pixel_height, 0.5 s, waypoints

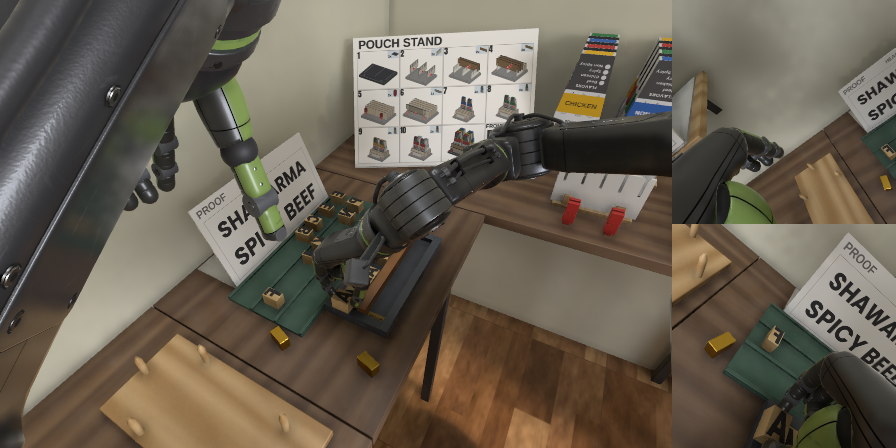R -20 466 387, 3 100 -2, -84 4 54, 13, tips 15 27 124, 15 67 125, 7 45 63, -10 43 56, -22 42 51. L -104 162 228, 0 100 0, 85 0 -53, 96, tips 15 12 123, 21 -106 124, 4 -106 125, -13 -107 122, -28 -104 102. Base. Camera 514, -4 64 77, 100 7 0

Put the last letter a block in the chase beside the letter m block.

R354284044501501499487t502517495i502483495m500500500r500500500l500500500 L208200352 B500500500
